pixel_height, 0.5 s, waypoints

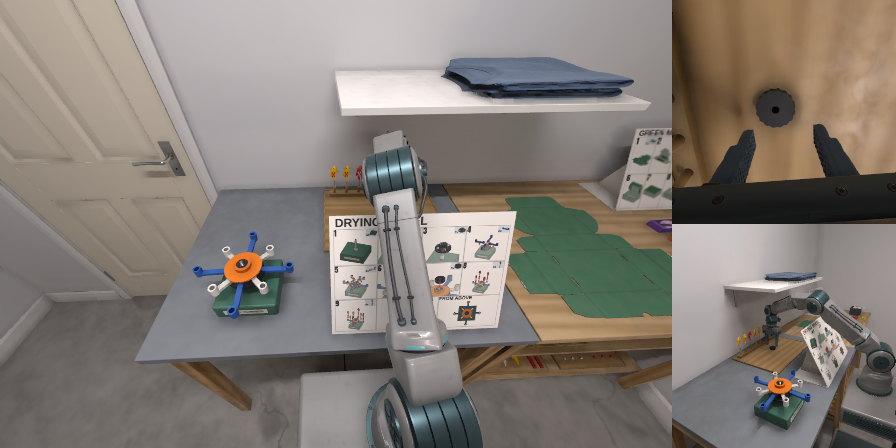R 167 558 692, -4 100 -1, 14 0 -99, 58. Base. Camera 616, 0 69 72, 100 0 0

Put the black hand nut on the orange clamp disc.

R385200062502512494500 B500500500
